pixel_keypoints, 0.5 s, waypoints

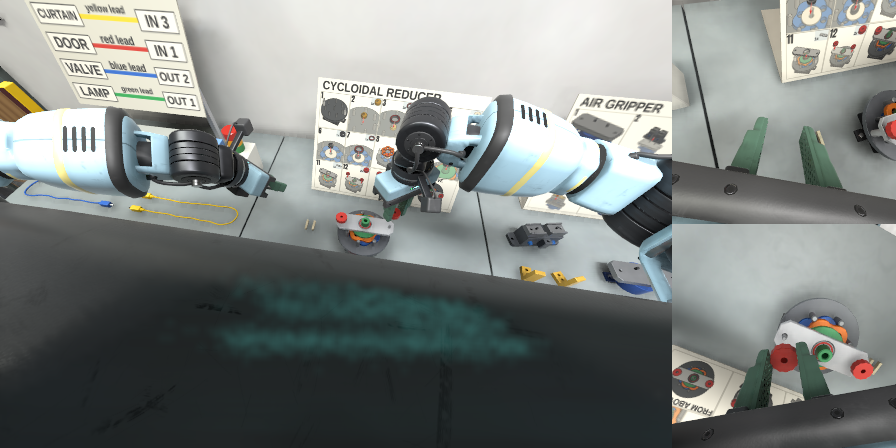R 130 -26 531, 0 54 84, -90 37 -24, 26. L -148 -100 580, 38 3 93, 78 53 -33, 35. Base. Camera 1430, 0 -54 -84

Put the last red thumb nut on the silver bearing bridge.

R570425506560478502555487508
